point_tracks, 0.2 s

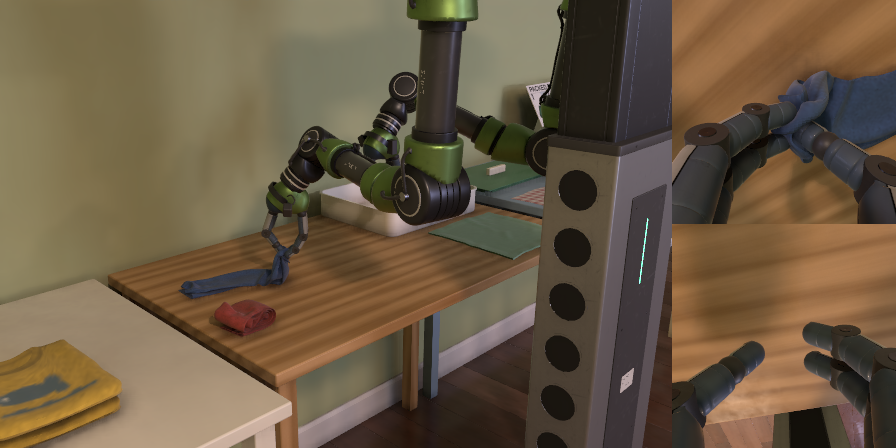R 102 -66 1583, 1 95 31, 81 -19 56, 27, tips 0 -22 146, 12 21 146, -12 21 146. L -103 56 1495, -1 95 32, -100 -3 3, 0, tips 0 14 144, 12 0 145, -12 -1 146. Base. Camera 589, -1 -95 -31
0: (380.3, 141.8, 1.546)
1: (372.0, 195.7, 1.570)
2: (387.9, 192.2, 1.596)
3: (0.000, -0.022, 0.146)
4: (0.012, 0.021, 0.146)
5: (-0.012, 0.021, 0.146)
10: (286.8, 195.6, 1.456)
11: (282.6, 249.1, 1.495)
12: (291.9, 249.3, 1.494)
13: (0.000, 0.014, 0.144)
14: (0.012, 0.000, 0.145)
15: (-0.012, -0.001, 0.146)
base: (0.000, 0.000, 0.000)

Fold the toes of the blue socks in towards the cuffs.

0: (380.2, 141.9, 1.546)
1: (371.9, 195.8, 1.570)
2: (387.9, 192.3, 1.596)
10: (266.8, 190.7, 1.456)
11: (263.4, 244.9, 1.492)
12: (272.7, 244.4, 1.495)
13: (0.000, -0.007, 0.133)
14: (0.012, 0.015, 0.136)
15: (-0.012, 0.018, 0.135)
